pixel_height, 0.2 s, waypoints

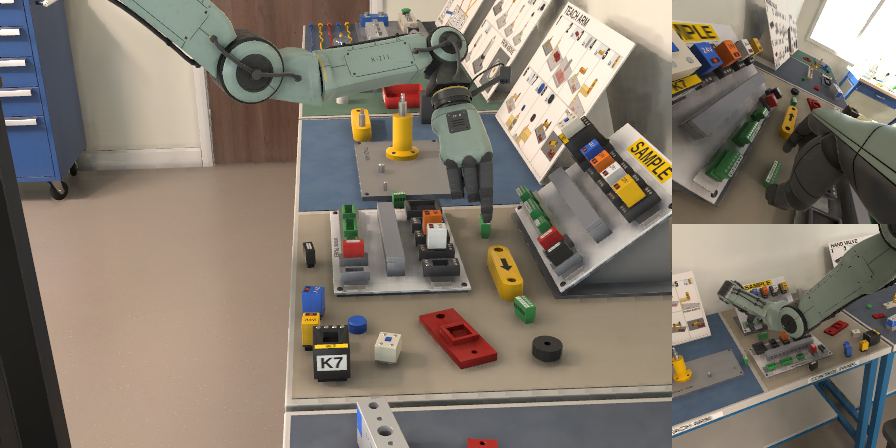R 229 547 1245, 20 98 -1, -5 0 -100, 38, tips 20 17 148, 20 95 150, 8 52 89, -13 48 80. Base. Camera 595, -1 42 91, 100 3 0

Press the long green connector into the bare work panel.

R483212029500506499501i500499500m500500500r500500500 B500500500
